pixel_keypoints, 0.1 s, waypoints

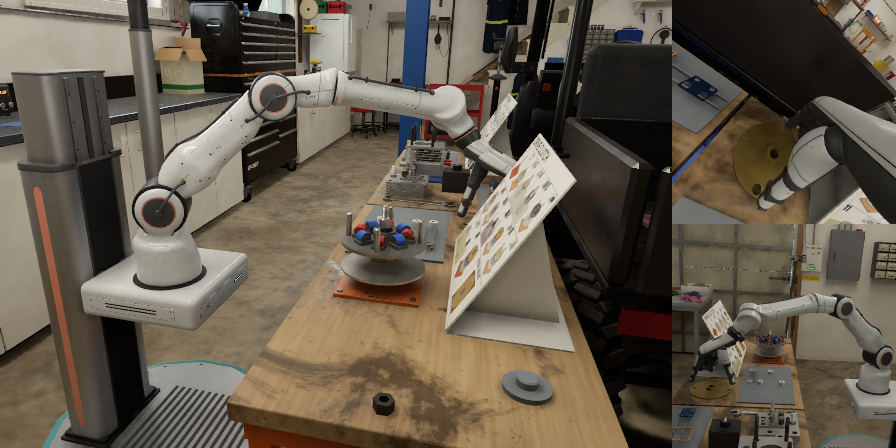R 400 -28 1241, 0 95 32, 97 8 -25, 94, tips 21 -13 176, 23 144 178, 9 60 109, -14 57 91, -30 56 84. Base. Camera 419, 1 -94 -33

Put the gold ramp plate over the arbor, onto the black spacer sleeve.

R661412500631479501682484499t500497499i499504499m500503497r500500502l500500500 B500500500
